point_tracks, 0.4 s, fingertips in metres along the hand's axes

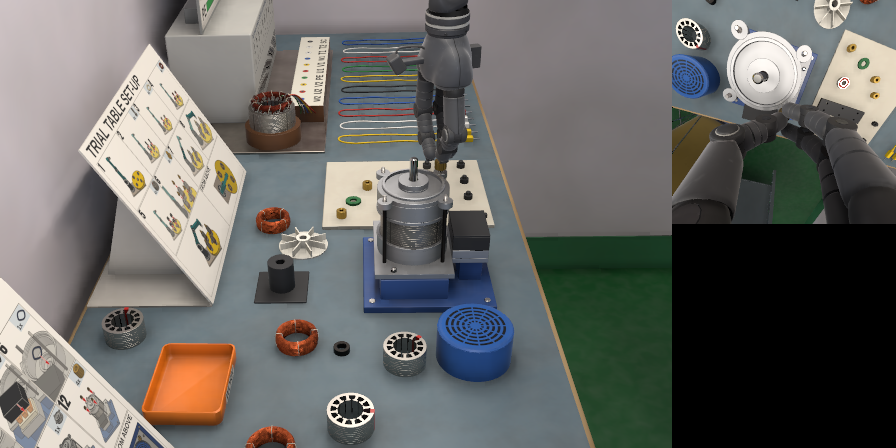R 157 -112 1167, 3 85 53, -23 -51 83, 0, tips 0 -7 175, 15 7 177, -15 7 177. Base. Camera 727, -3 -85 -53
0: (444.2, 70.0, 1.104)
1: (443.1, 150.0, 1.159)
2: (438.6, 144.2, 1.175)
3 thumb: (0.000, -0.007, 0.175)
4 index: (0.015, 0.007, 0.177)
5 middle: (-0.015, 0.007, 0.177)
base: (0.000, 0.000, 0.000)

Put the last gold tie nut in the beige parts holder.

0: (449.8, 69.1, 1.102)
1: (450.0, 151.9, 1.151)
2: (440.2, 139.1, 1.186)
3 thumb: (0.000, -0.023, 0.177)
4 index: (0.015, 0.021, 0.178)
5 middle: (-0.015, 0.021, 0.178)
